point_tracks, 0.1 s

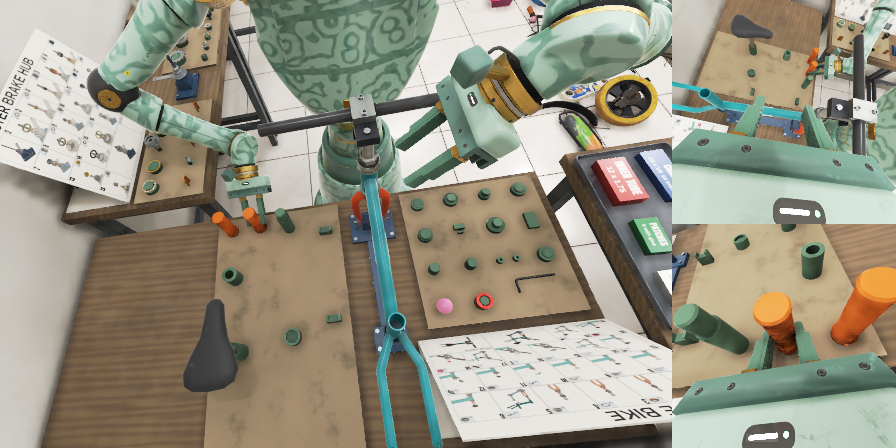R -225 -8 867, 16 98 16, -99 15 7, 29. L 101 -87 418, -61 41 68, -11 -89 44, 52. Base. Camera 787, -13 -43 -90
0: (246.4, 177.5, 0.848)
1: (263.5, 218.7, 0.865)
2: (246.7, 221.3, 0.868)
10: (494.2, 99.3, 0.337)
11: (404.1, 138.8, 0.434)
12: (415.3, 181.5, 0.403)
base: (0.000, 0.000, 0.000)

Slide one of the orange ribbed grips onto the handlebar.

0: (245.6, 176.5, 0.842)
1: (257.8, 218.8, 0.860)
2: (250.9, 219.9, 0.861)
10: (493.9, 99.5, 0.336)
11: (403.8, 139.0, 0.434)
12: (415.0, 181.7, 0.403)
